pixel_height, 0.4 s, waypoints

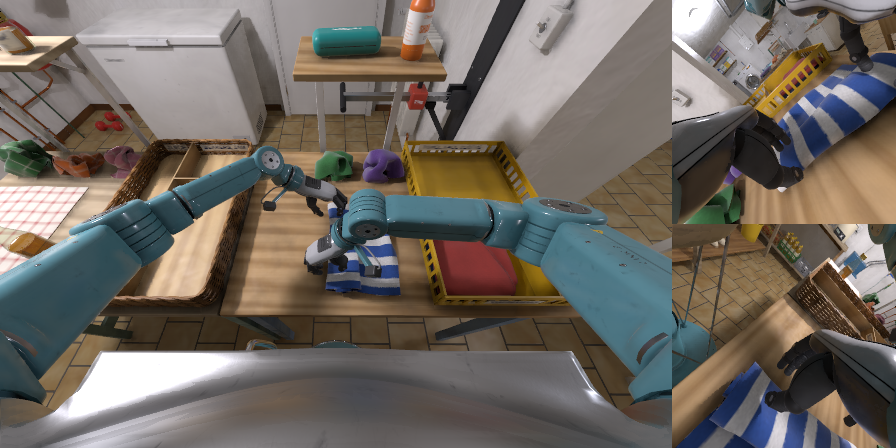R -15 526 206, 17 99 0, -99 17 0, 38, tips 15 20 124, 21 73 125, 4 73 126. L -19 527 379, 21 98 0, -98 21 0, 38, tips 15 -20 125, 21 -73 125, 4 -73 125. Base. Head 0 57. Camera 580, 0 84 54, 100 0 0

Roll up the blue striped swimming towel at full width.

R335267056500500516504t501498500i500502500m500504500 L333211055500500517504t500502500i500498500m500498500 B500500500
